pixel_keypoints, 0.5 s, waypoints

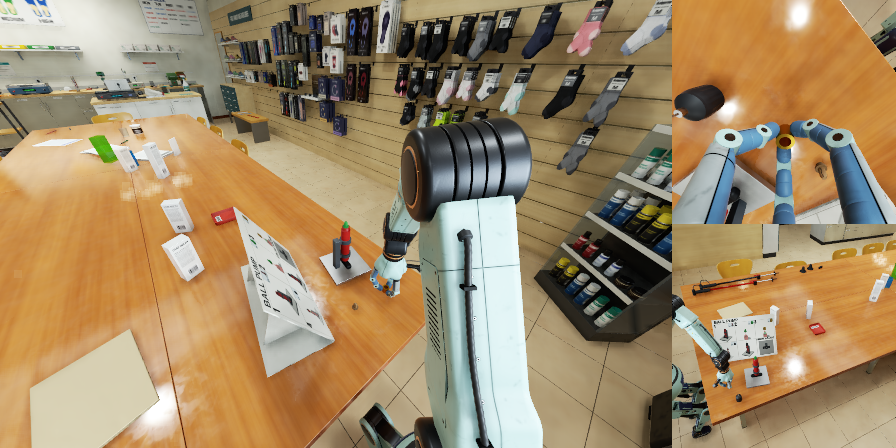R 165 210 736, 0 80 60, -65 45 -61, 16, tips 0 -14 146, 15 8 146, -14 8 146. Base. Camera 650, 0 -80 -59

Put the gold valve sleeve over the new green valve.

R536468434534516434530521445t500507497i490495495m510495495 B500500500
